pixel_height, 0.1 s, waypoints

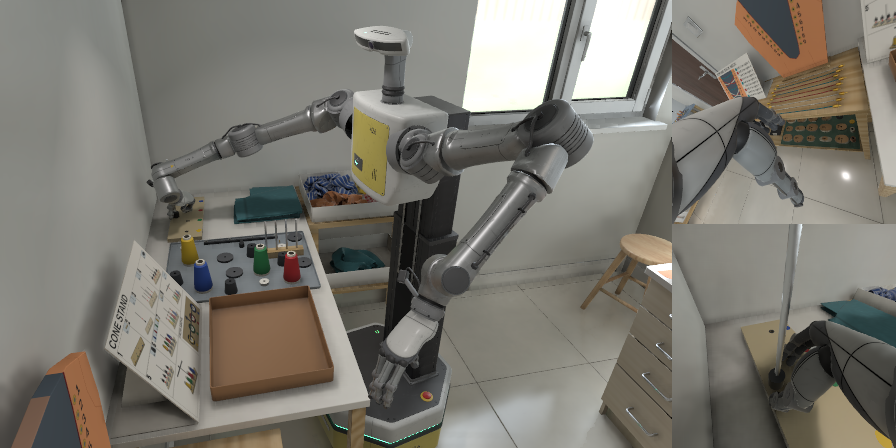R -622 907 1703, -38 88 28, 54 -3 84, 53, tips 13 14 134, 25 83 136, 6 84 136, -11 44 71. L 133 734 687, 0 100 0, 67 0 74, 104, tips 9 10 133, 25 -112 135, 6 -113 135, -11 -113 131. Base. Camera 948, 1 49 87, 100 -2 0

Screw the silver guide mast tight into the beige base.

R177211040499501500497t500503500i500500500m500500500r500500501 L394376214500501500500 B500500500
